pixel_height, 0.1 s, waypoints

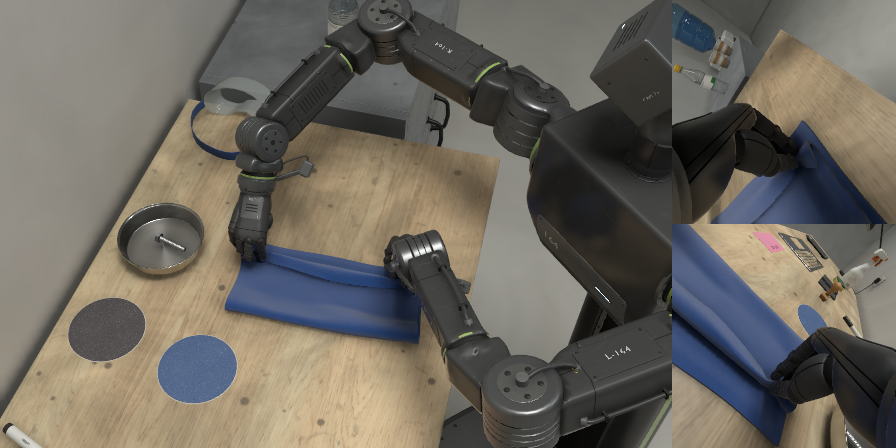R -128 1143 920, -1 100 -1, -19 -1 -98, 0, tips 11 31 105, 18 43 106, 2 43 106, -10 38 103, -23 40 92. L 120 1143 868, -20 98 3, -20 -1 -98, 0, tips 12 -33 105, 20 -43 106, 4 -44 106, -11 -38 103, -24 -40 91. Camera 1175, 0 76 65, 100 0 0

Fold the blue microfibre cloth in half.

R260252026501500499500t504522491i499486494m501494497r500501500l500501500 L406276028500500500500t503479491i497511495m500505497r500500500l500500500
